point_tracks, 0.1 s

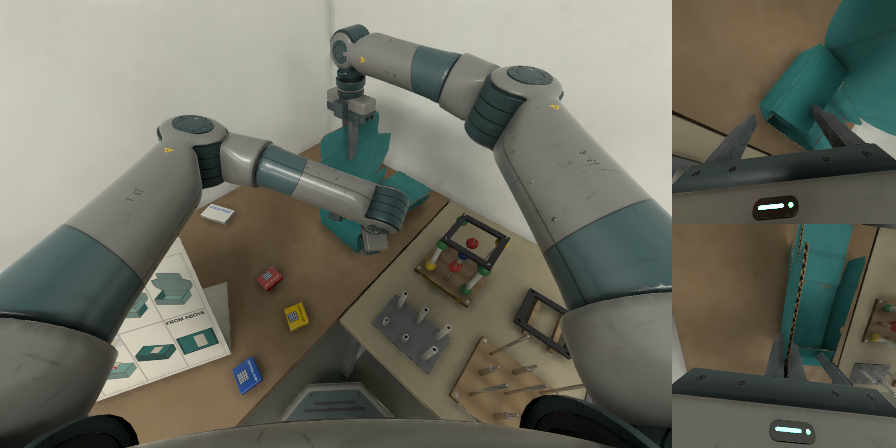R 41 -205 712, 3 66 75, 68 54 -50, 2. L 74 20 685, -5 17 98, -9 -98 17, 105. Base. Head -2 50. Camera 628, 0 -64 -77
0: (349.4, 111.8, 0.621)
1: (346.3, 151.4, 0.717)
2: (351.7, 154.4, 0.706)
10: (369.4, 222.7, 0.567)
11: (359.1, 208.6, 0.696)
12: (363.8, 252.4, 0.674)
base: (0.000, 0.000, 0.000)
head: (-0.036, 0.872)

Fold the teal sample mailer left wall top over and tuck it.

0: (349.8, 114.6, 0.629)
1: (346.8, 154.0, 0.723)
2: (351.7, 156.7, 0.712)
10: (368.9, 223.0, 0.568)
11: (358.9, 209.3, 0.696)
12: (363.3, 252.0, 0.676)
